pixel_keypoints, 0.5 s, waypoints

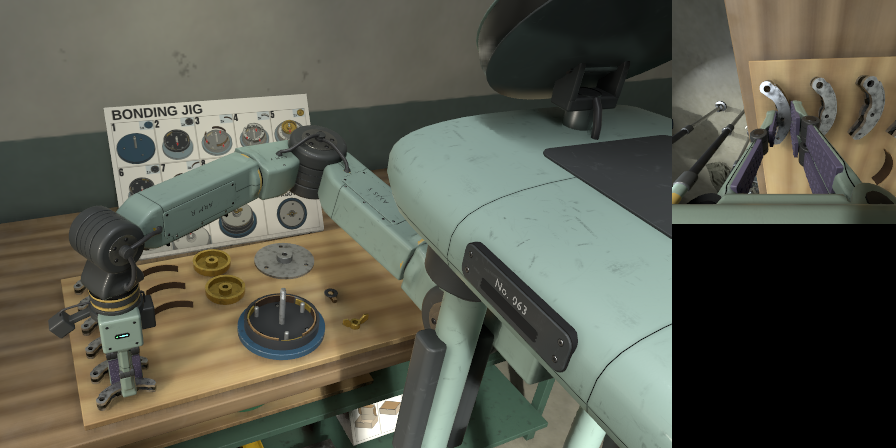R -306 227 897, -8 85 53, -40 -51 76, 16. Base. Camera 726, 8 -85 -52

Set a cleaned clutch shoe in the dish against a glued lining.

R293588499303692506300679492 B500500500
